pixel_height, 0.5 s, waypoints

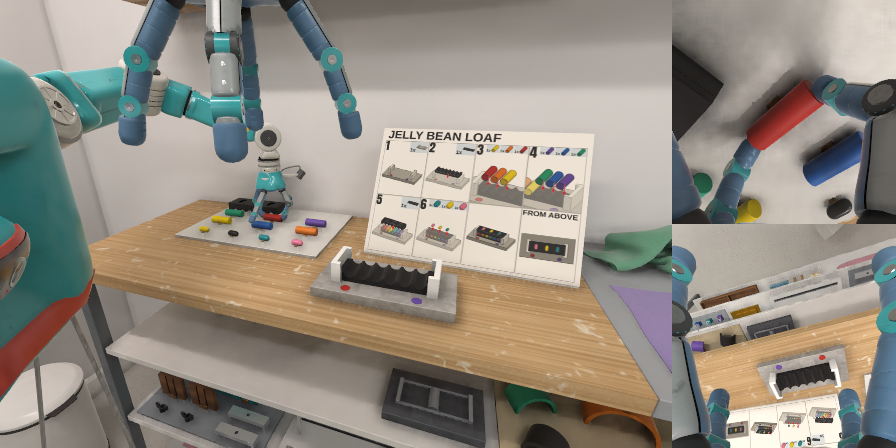R -62 21 239, 0 100 0, -15 0 99, 126, tips 0 -73 123, 72 0 123, 0 72 123, -72 0 123. L -181 319 891, 0 100 0, 94 0 -34, 53, tips 0 33 123, 102 0 102, 0 -34 124, -104 0 100. Base. Camera 348, 0 37 93, 100 1 0

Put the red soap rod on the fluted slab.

R245125327 L272214027500500500483t500491499i503500496m500512497r498500498 B500500500
